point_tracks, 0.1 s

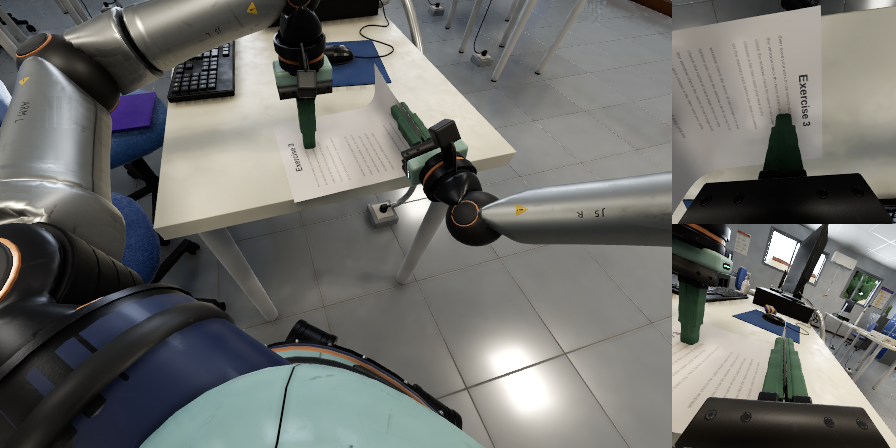R 108 -188 454, -28 -80 53, 93 -37 -7, 2. L -50 -154 502, -1 55 83, -97 21 -15, 0. Camera 1083, 0 -56 -83
0: (432.9, 158.7, 0.390)
1: (393.2, 113.4, 0.455)
2: (405.3, 108.2, 0.454)
10: (302.0, 74.8, 0.402)
11: (302.8, 140.8, 0.501)
12: (313.4, 139.1, 0.504)

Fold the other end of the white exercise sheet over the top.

0: (422.4, 160.4, 0.388)
1: (384.7, 115.6, 0.455)
2: (395.4, 108.7, 0.449)
10: (302.3, 76.6, 0.405)
11: (302.7, 142.0, 0.504)
12: (313.3, 140.2, 0.507)
